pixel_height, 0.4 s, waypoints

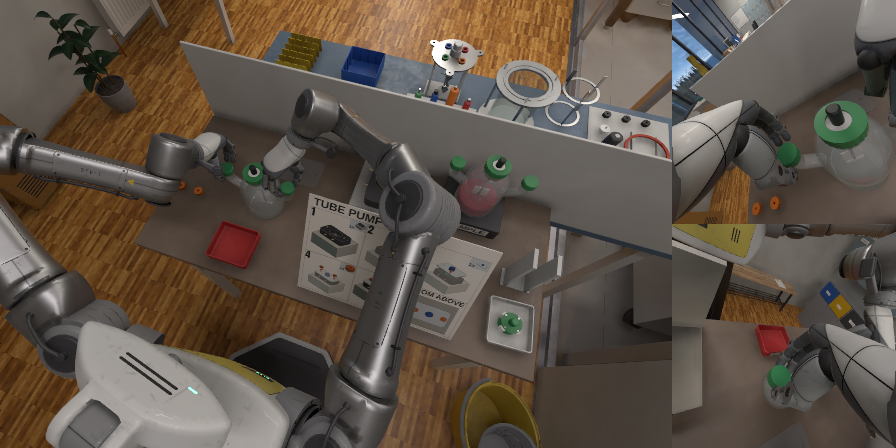R -140 778 456, 0 100 -1, -88 0 -47, 27, tips 15 29 134, 26 72 135, 7 71 135, -11 47 60. L -305 773 514, 1 100 1, -18 1 -98, 44, tips 14 -21 134, 26 -81 136, 7 -81 135, -11 -44 71. Base. Camera 931, -1 91 41, 100 2 0

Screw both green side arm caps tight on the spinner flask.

R286186153500500500485t499526491i498484495m500489496r500499500 L225167157500500500497t500497500i500504500m500502500r500500500 B500500500
